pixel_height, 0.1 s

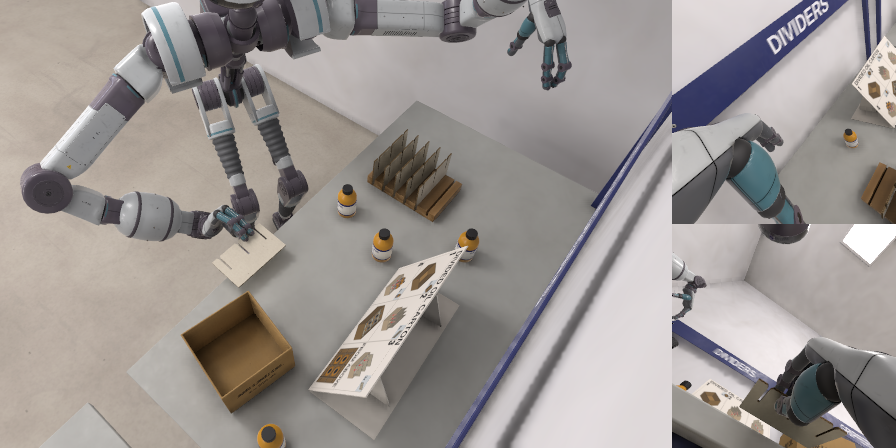R -247 1164 769, 76 -5 -65, -5 -100 3, 0, tips 22 47 153, 34 67 154, 10 67 154. L 492 773 1023, 0 100 0, -46 0 89, 119, tips 21 13 152, 30 -130 154, 6 -130 154. Base. Camera 1213, 1 82 57, 100 -1 0

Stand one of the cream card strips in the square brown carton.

R244234059498503498501t502512496i499495498m499494497 L530065439 B500500500
